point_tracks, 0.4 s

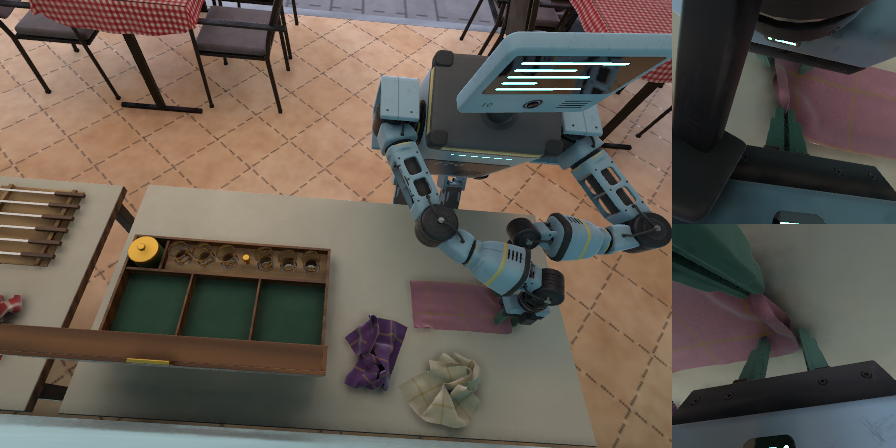R 500 285 1036, -13 62 77, 99 11 8, 41. L 493 206 1063, -7 86 51, -100 -7 -2, 3. Base. Camera 1022, 6 -50 -86
0: (527.6, 301.8, 0.943)
1: (495.1, 319.1, 1.034)
2: (514.9, 321.0, 1.038)
10: (511.4, 259.2, 1.002)
11: (494.7, 291.1, 1.063)
12: (502.3, 291.6, 1.063)
base: (0.000, 0.000, 0.000)

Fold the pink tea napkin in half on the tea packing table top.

0: (524.4, 302.3, 0.946)
1: (492.8, 319.5, 1.037)
2: (510.9, 321.3, 1.042)
10: (511.3, 259.2, 1.002)
11: (494.3, 291.1, 1.062)
12: (502.5, 291.7, 1.063)
